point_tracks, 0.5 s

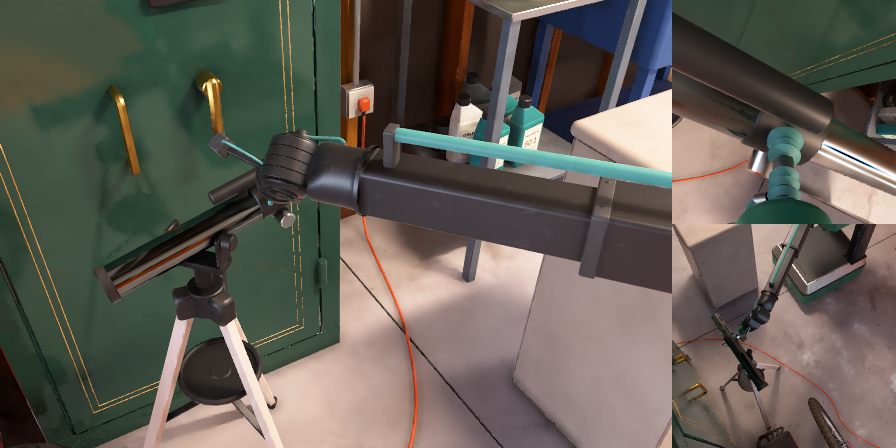R -100 -48 975, -24 12 96, 25 -95 18, 0. Camera 1340, 0 -78 -62
0: (281.0, 176.2, 0.859)
1: (266.7, 197.6, 0.973)
2: (270.2, 185.1, 0.977)

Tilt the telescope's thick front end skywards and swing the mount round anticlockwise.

0: (285.1, 175.3, 0.874)
1: (265.5, 198.2, 0.985)
2: (268.6, 185.9, 0.989)
